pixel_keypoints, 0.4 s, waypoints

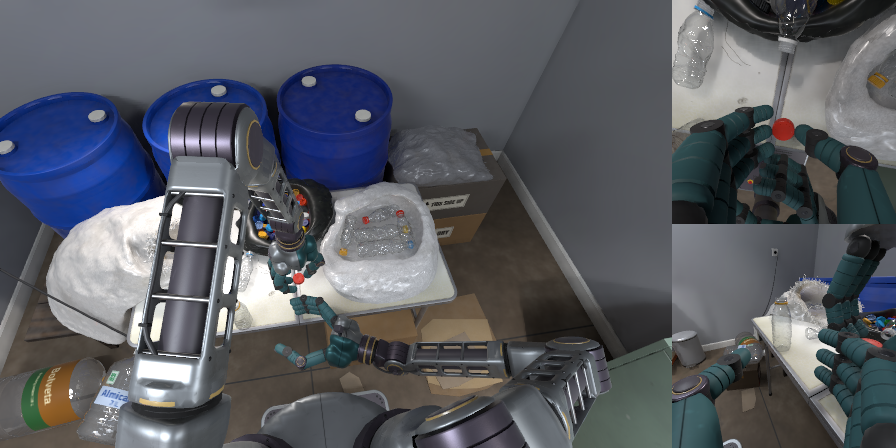R -143 335 1136, -94 -18 28, 31 -77 55, 114, tips 0 -73 232, 37 69 234, 0 69 234, -37 69 234. L -131 181 1221, 0 57 82, 94 -29 19, 38, tips 0 33 231, 37 -30 233, 0 -33 234, -37 -29 233. Camera 1222, 0 -58 -81

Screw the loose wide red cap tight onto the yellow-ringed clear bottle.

R490668500448680503462627498t500501500i500500500m500500500r500500500 L446544447457567452446577448t500492498i500503500m500509498r500504500
